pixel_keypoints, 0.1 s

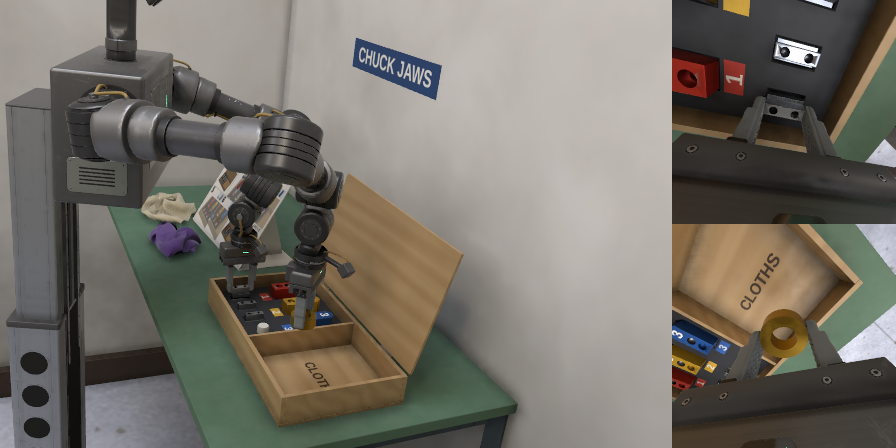R -68 193 1445, -12 93 35, -25 31 -92, 53. L -249 161 1792, -11 93 36, -90 6 -43, 45. Base. Camera 880, 12 -93 -35

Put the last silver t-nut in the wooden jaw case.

R473557500471625497463644503 L407532502394596503414593500
